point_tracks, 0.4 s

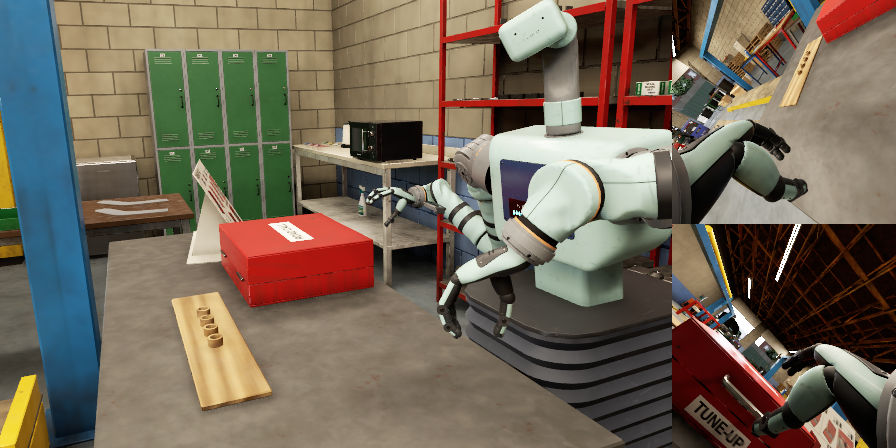R 121 -32 1481, -71 69 -14, -60 -70 -40, 71, tips 12 -2 105, 17 81 105, 3 81 106. L 179 131 673, 3 97 22, 98 2 -21, 38, tips 13 -14 105, 18 -65 105, 3 -65 105. Base. Camera 448, -3 -97 -22
0: (408.1, 182.4, 1.498)
1: (387.4, 222.9, 1.499)
2: (369.1, 200.0, 1.463)
3: (0.012, -0.002, 0.105)
4: (0.017, 0.081, 0.105)
5: (0.003, 0.081, 0.106)
10: (479.7, 234.4, 0.646)
11: (500.4, 327.8, 0.666)
12: (452.7, 324.8, 0.679)
13: (0.013, -0.014, 0.105)
14: (0.018, -0.065, 0.105)
15: (0.003, -0.065, 0.105)
base: (0.000, 0.000, 0.000)

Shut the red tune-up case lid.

0: (413.4, 173.4, 1.499)
1: (393.6, 215.1, 1.502)
2: (373.4, 189.4, 1.462)
3: (0.013, -0.011, 0.103)
4: (0.017, 0.088, 0.104)
5: (0.004, 0.090, 0.105)
10: (479.4, 234.5, 0.646)
11: (500.3, 327.8, 0.666)
12: (452.5, 324.9, 0.679)
14: (0.018, -0.065, 0.106)
15: (0.003, -0.064, 0.105)
